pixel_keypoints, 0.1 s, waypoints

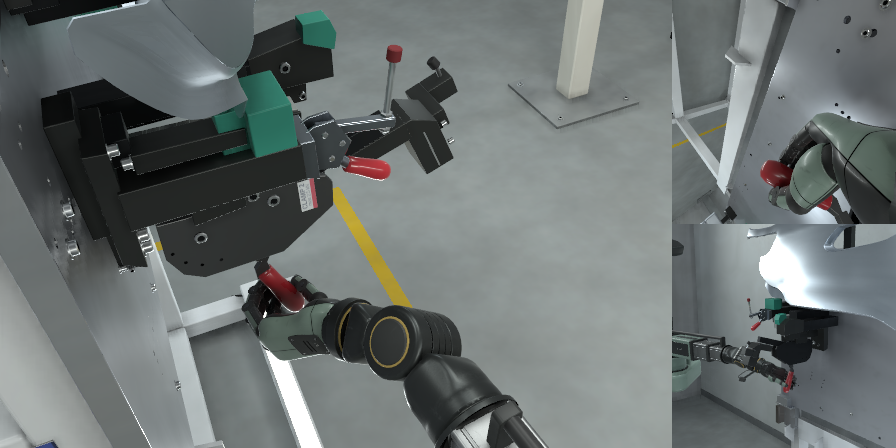R -61 84 841, -24 -50 83, -83 55 9, 18, tips 15 30 125, 21 62 125, 4 63 125, -13 60 122. Camera 1701, -9 -74 -67

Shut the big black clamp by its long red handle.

R472698500458593501444607499t504532486i499485494m500493497
